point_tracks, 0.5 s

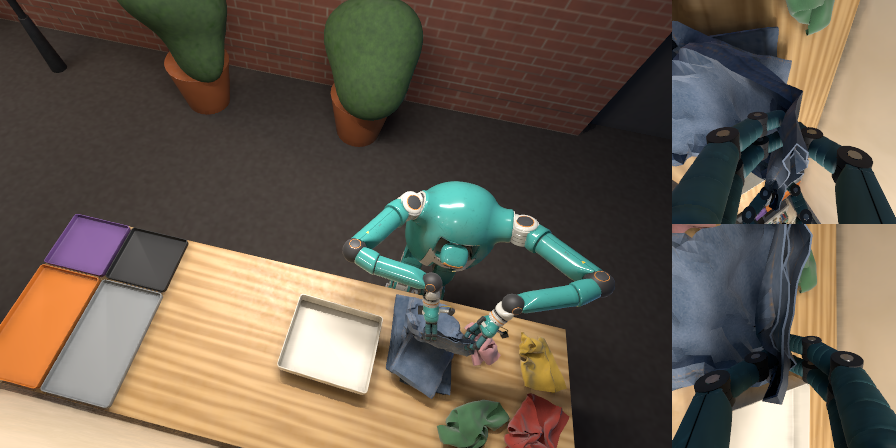R 354 419 1383, 9 91 41, -15 41 -90, 1, tips 0 -12 145, 12 7 147, -12 7 147. L 490 450 1373, -52 73 43, -16 41 -90, 0, tips 0 12 146, 12 -6 147, -12 -5 147. Base. Camera 2483, 5 -48 -87
0: (429.9, 308.6, 1.334)
1: (429.1, 332.7, 1.392)
2: (429.5, 336.6, 1.373)
3: (0.000, -0.012, 0.145)
4: (0.012, 0.007, 0.147)
5: (-0.012, 0.007, 0.147)
10: (488.9, 323.9, 1.322)
11: (466.7, 345.6, 1.364)
12: (465.9, 341.8, 1.382)
13: (0.000, 0.012, 0.146)
14: (0.012, -0.006, 0.147)
15: (-0.012, -0.005, 0.147)
base: (0.000, 0.000, 0.000)

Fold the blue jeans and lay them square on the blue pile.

0: (426.6, 320.2, 1.350)
1: (425.9, 342.8, 1.412)
2: (426.2, 346.7, 1.394)
3: (0.000, 0.014, 0.132)
4: (0.012, -0.015, 0.135)
5: (-0.012, -0.015, 0.136)
10: (484.4, 336.0, 1.339)
11: (462.3, 356.3, 1.385)
12: (461.6, 352.3, 1.403)
13: (0.000, -0.016, 0.130)
14: (0.012, 0.016, 0.135)
15: (-0.012, 0.017, 0.135)
